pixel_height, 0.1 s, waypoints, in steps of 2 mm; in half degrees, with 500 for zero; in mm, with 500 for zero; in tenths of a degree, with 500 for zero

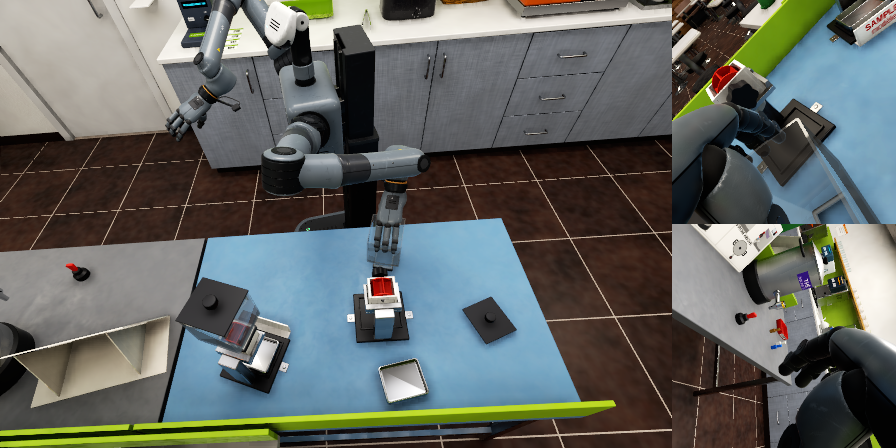R -565 689 989, -58 80 14, -50 -22 -84, 86, tips 16 -4 124, 28 98 125, 6 98 124, -17 98 121. L 88 811 602, 0 100 0, 22 0 97, 96, tips 16 17 120, 29 -108 121, 6 -107 123, -18 -108 120. Base. Camera 1707, -5 78 62, 100 7 0

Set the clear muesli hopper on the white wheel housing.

R188130509500500500501t500500500i500500501m500499500r500500500 L383231447501500500497t501477504i499518506m500508503r500506502 B500500500
